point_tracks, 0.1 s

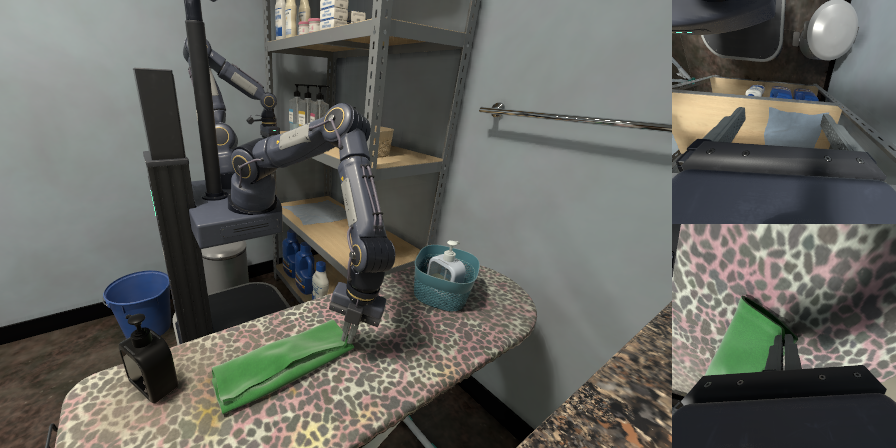R 27 256 719, -20 87 44, 94 30 -17, 3. L -302 -327 1443, -5 91 41, -53 -37 77, 110. Camera 1197, 4 -91 -41
0: (359.4, 294.2, 0.666)
1: (342.3, 333.0, 0.721)
2: (351.7, 336.6, 0.717)
10: (268.2, 124.7, 1.394)
11: (264.2, 149.2, 1.493)
12: (274.6, 154.7, 1.393)

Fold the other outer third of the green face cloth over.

0: (360.3, 294.3, 0.666)
1: (343.2, 333.2, 0.720)
2: (351.5, 336.4, 0.717)
10: (268.1, 124.7, 1.395)
11: (264.2, 149.3, 1.493)
12: (274.5, 154.7, 1.393)
